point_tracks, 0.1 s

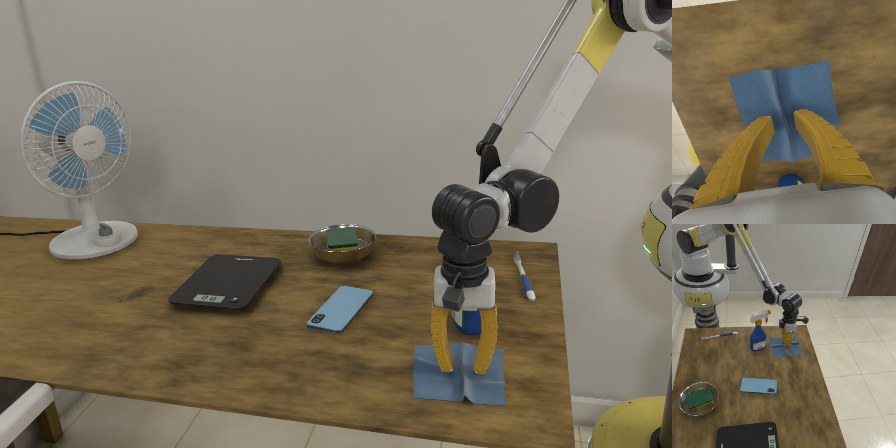R 199 224 1016, 6 92 39, -98 -1 19, 30. Camera 620, -7 -92 -38
0: (463.2, 299.2, 0.969)
1: (478.7, 367.1, 1.011)
2: (445.9, 365.3, 1.020)

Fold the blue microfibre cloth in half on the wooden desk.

0: (463.1, 302.1, 0.971)
1: (478.5, 369.8, 1.013)
2: (446.0, 368.0, 1.022)
